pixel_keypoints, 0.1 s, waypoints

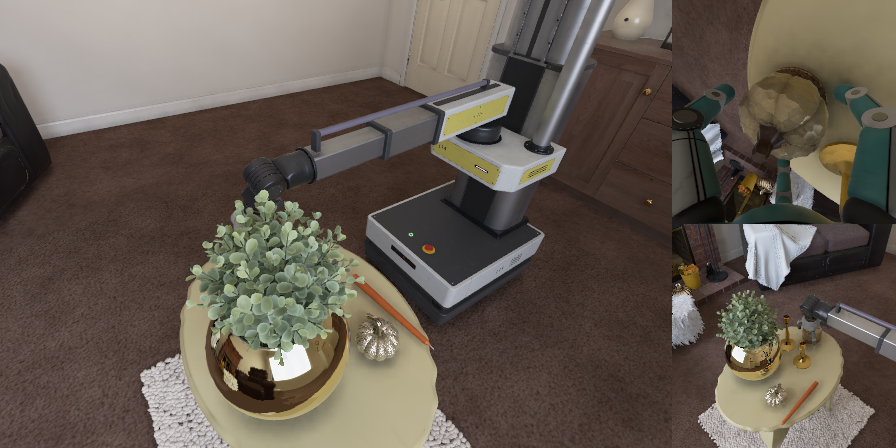R -236 59 930, -36 61 71, 35 79 -50, 120, tips 0 -68 147, 59 34 147, -59 34 147. Camera 1198, 5 -77 -64

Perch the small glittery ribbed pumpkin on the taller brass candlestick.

R416486495400496497414566492t500500500i501499500m500500500
